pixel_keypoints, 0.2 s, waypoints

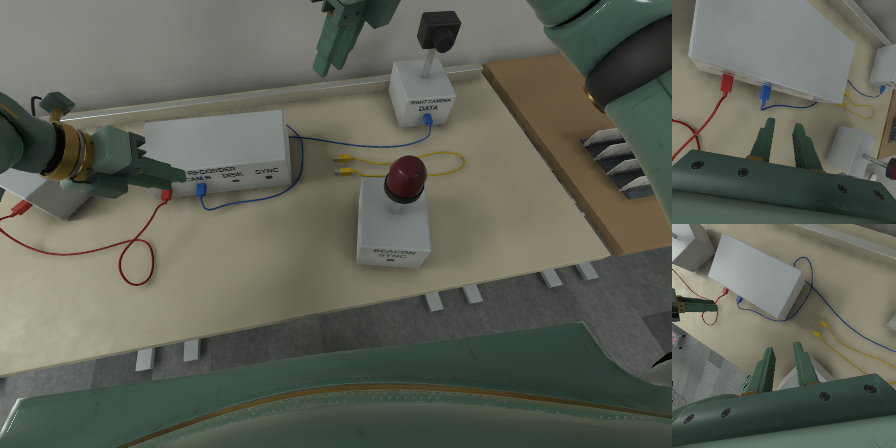R -8 -223 379, -36 40 84, 62 -58 54, 26. L -278 -75 462, 39 8 92, 89 -30 -35, 26. Base. Camera 511, 0 -47 -88

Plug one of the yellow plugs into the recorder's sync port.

R533118501 L247399502 B514443534
